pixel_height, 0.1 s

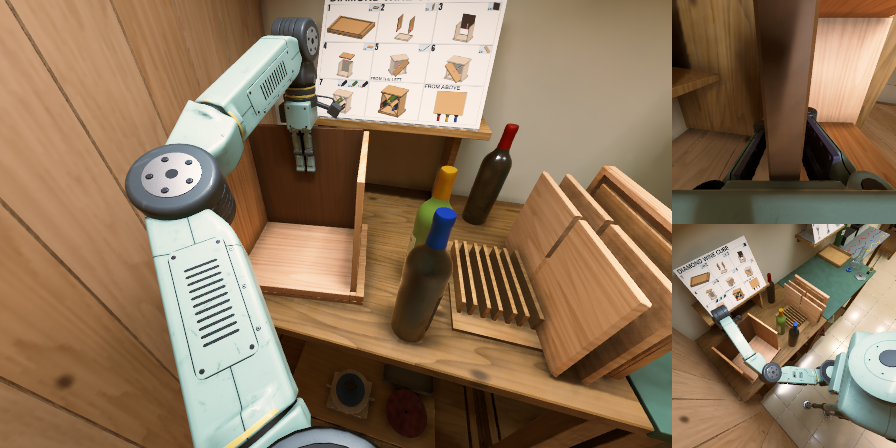R -72 275 585, 1 100 2, -13 3 -99, 12. Base. Camera 508, 0 63 78, 100 0 0

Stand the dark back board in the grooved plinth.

R307163227499500499488 B500500500
